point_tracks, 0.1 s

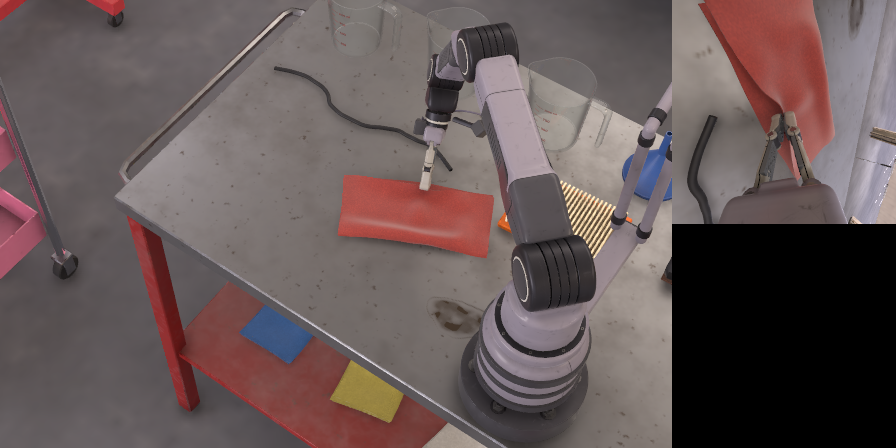R 163 -79 2026, -15 94 31, -22 28 -93, 2. Camera 1656, -1 -57 -82
0: (437.3, 115.0, 1.989)
1: (426.1, 177.7, 2.037)
2: (424.3, 180.6, 2.016)

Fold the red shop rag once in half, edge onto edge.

0: (438.4, 111.5, 1.993)
1: (426.7, 174.3, 2.039)
2: (425.1, 176.9, 2.020)
